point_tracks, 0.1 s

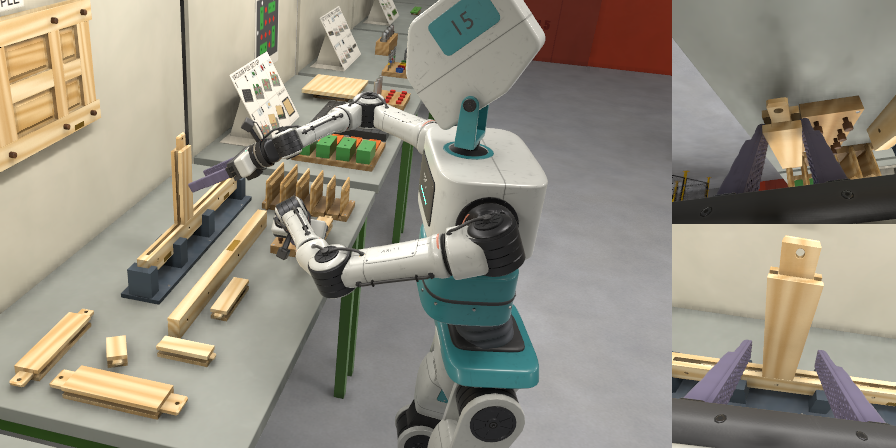R -341 -113 1788, -87 31 38, 24 -42 88, 82. L -71 60 1852, 12 34 93, -97 -16 19, 42. Base. Camera 939, 6 -89 -45
0: (239.6, 162.6, 1.742)
1: (192.9, 186.2, 1.743)
2: (209.0, 171.7, 1.832)
10: (300.4, 230.9, 1.740)
11: (296.9, 243.8, 1.858)
12: (319.3, 247.6, 1.847)
base: (0.000, 0.000, 0.000)

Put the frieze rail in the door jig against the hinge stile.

10: (300.6, 227.3, 1.736)
11: (299.0, 240.7, 1.853)
12: (317.9, 243.9, 1.843)
